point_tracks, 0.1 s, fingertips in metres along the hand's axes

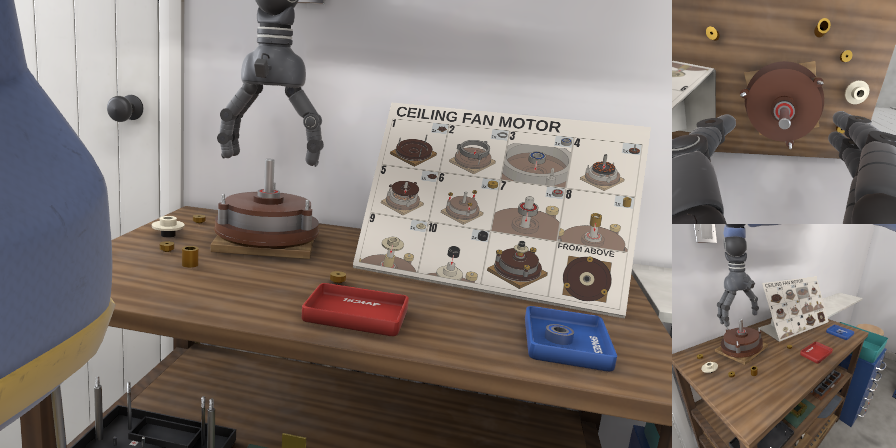R -115 -130 1126, -6 96 26, -97 -12 21, 128, tips 0 -76 177, 15 74 178, -15 74 178. Base. Camera 350, 7 -96 -26
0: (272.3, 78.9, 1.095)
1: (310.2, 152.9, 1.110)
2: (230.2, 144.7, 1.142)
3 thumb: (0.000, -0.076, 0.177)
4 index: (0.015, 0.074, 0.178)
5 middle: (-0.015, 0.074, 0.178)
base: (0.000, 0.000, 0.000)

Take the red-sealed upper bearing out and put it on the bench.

0: (272.2, 85.4, 1.098)
1: (305.9, 158.8, 1.115)
2: (233.8, 151.0, 1.144)
3 thumb: (0.000, -0.071, 0.177)
4 index: (0.015, 0.063, 0.178)
5 middle: (-0.015, 0.063, 0.178)
